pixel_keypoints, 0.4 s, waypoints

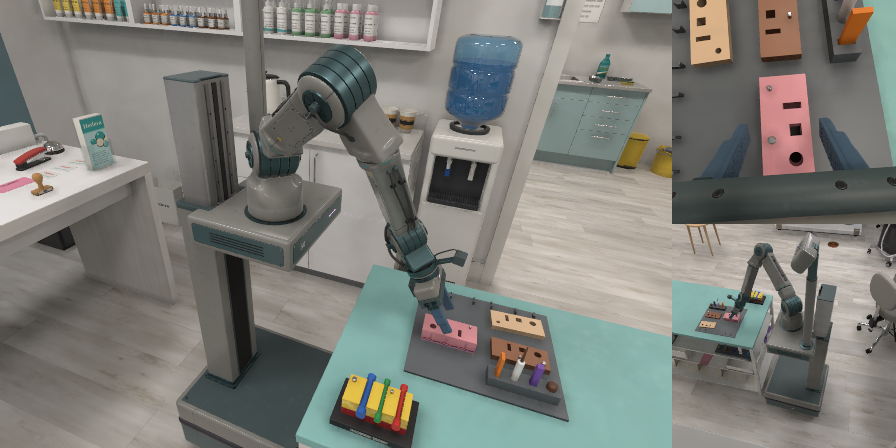R 255 211 848, 47 83 29, -32 47 -82, 68. Base. Camera 666, 5 -86 -50

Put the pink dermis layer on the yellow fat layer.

R591597520614638517611678519 B500500500
